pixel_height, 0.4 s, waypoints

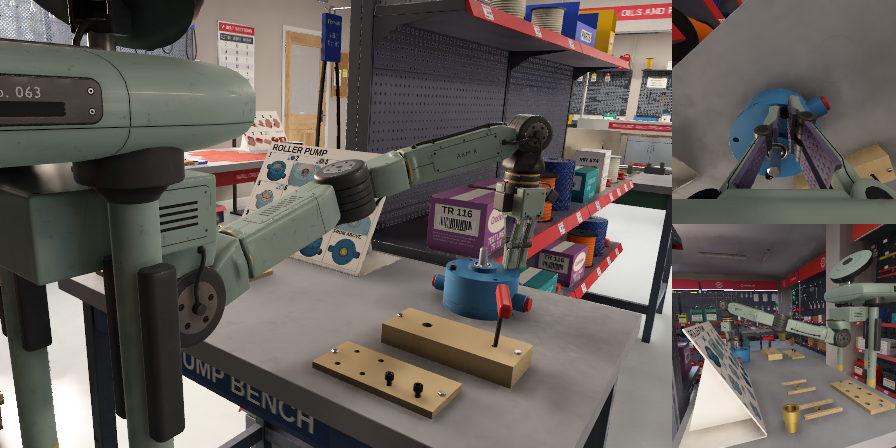R 358 301 988, 0 100 0, 34 0 -94, 9. Base. Camera 399, 1 24 97, 100 -3 0

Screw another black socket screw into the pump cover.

R511259097500499500515
